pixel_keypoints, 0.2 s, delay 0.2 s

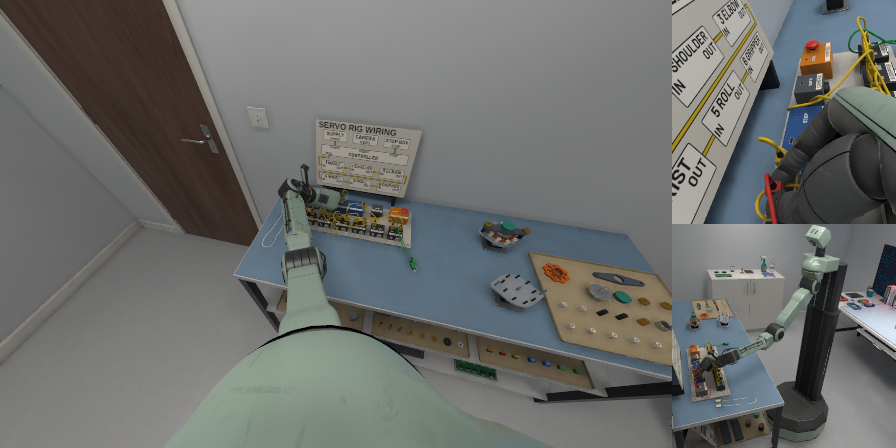R -10 -127 1020, 15 -13 98, 94 33 -10, 0, tips 17 43 149, 22 68 151, 8 54 76, -13 51 67. Base. Head -8 50. Camera 778, 0 -65 -76

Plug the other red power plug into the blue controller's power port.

R492458505495457504499459504t504517495i502484495m500500500r500500500 E501500
